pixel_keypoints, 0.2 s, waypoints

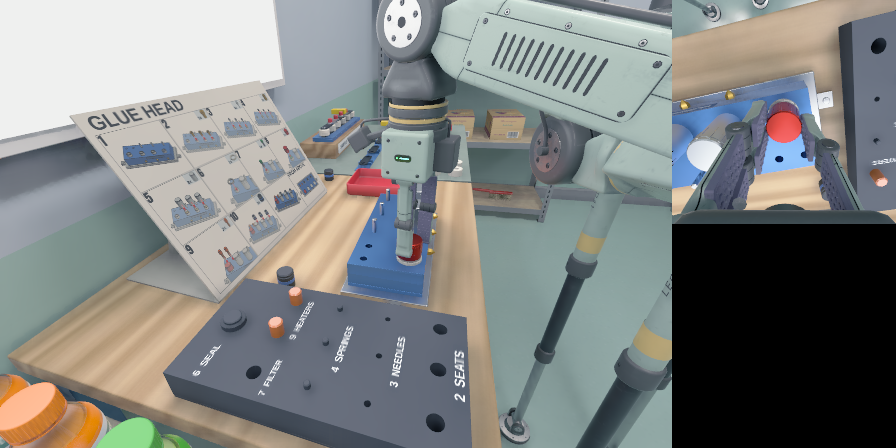R 101 16 430, 6 87 48, -51 45 -74, 32. Base. Camera 277, -6 -87 -48

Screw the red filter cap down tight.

R578385496578505489567527505 B500500500
